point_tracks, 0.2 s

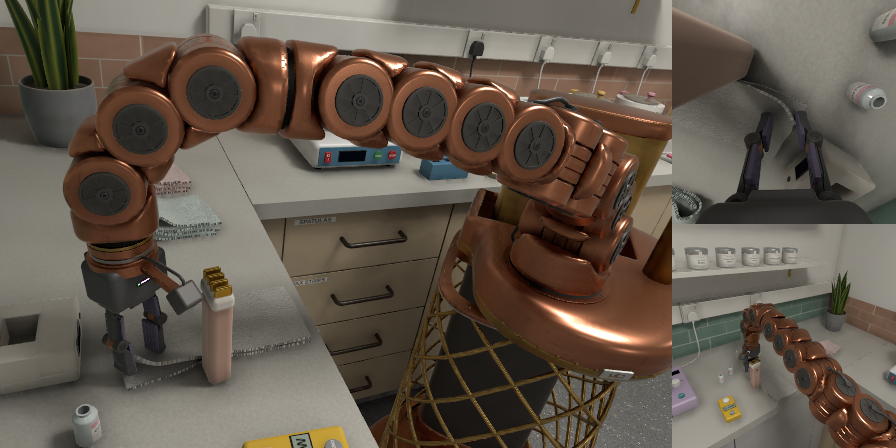R -232 149 571, -7 88 48, -50 38 -77, 30. Camera 472, 13 -86 -49
0: (124.3, 264.1, 0.514)
1: (155.4, 336.9, 0.591)
2: (120.7, 361.7, 0.552)

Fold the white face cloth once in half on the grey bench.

0: (123.8, 260.0, 0.511)
1: (155.3, 333.9, 0.587)
2: (120.4, 358.6, 0.548)
